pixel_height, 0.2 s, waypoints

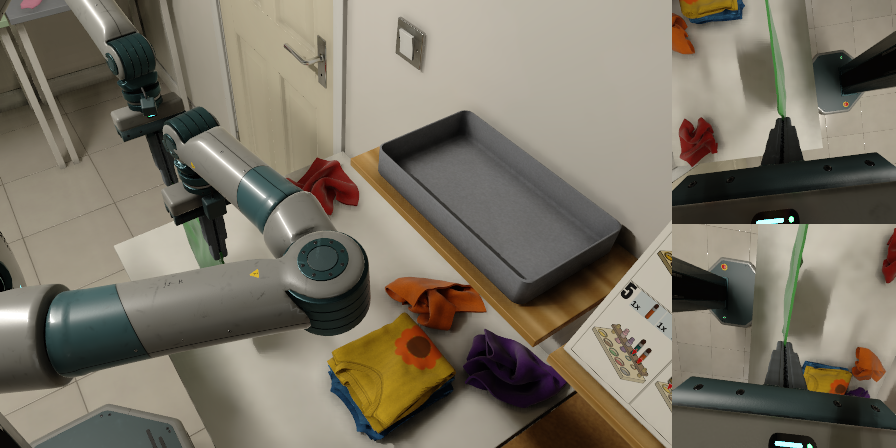R -212 809 700, 0 100 -1, 84 0 54, 3. L -340 819 904, 11 98 -17, -84 0 -54, 2. Base. Camera 1115, 0 73 69, 100 0 0

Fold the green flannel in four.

R221256283501500500497 L172184275500500500498 B500500500
